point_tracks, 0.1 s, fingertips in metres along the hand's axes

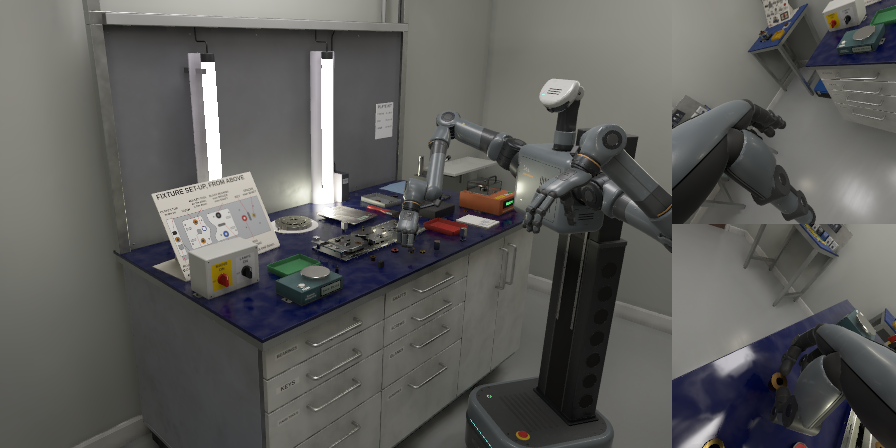R 259 91 1929, -1 95 31, -37 29 -88, 6, tips 17 29 107, 25 60 109, 6 44 69, -13 41 61. L 509 -4 1299, 0 95 32, 97 -8 24, 96, tips 17 13 122, 29 -106 123, 6 -107 125, -18 -107 121. Base. Camera 733, 0 -95 -32
0: (410.1, 216.4, 1.891)
1: (409.3, 247.6, 1.940)
2: (407.4, 250.0, 1.917)
3 thumb: (0.017, 0.029, 0.107)
4 index: (0.025, 0.060, 0.109)
5 middle: (0.006, 0.044, 0.069)
6 ring: (-0.013, 0.041, 0.061)
10: (555.8, 171.9, 1.260)
11: (570.2, 219.5, 1.313)
12: (527.6, 223.2, 1.284)
13 thumb: (0.017, 0.013, 0.122)
14 index: (0.029, -0.106, 0.123)
15 middle: (0.006, -0.107, 0.125)
16 ring: (-0.018, -0.107, 0.121)
base: (0.000, 0.000, 0.000)

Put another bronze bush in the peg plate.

0: (406.6, 213.8, 1.895)
1: (406.1, 245.2, 1.942)
2: (404.2, 247.2, 1.923)
3 thumb: (0.018, 0.031, 0.106)
4 index: (0.025, 0.057, 0.108)
10: (555.9, 171.9, 1.261)
11: (570.2, 219.4, 1.313)
12: (527.7, 223.1, 1.284)
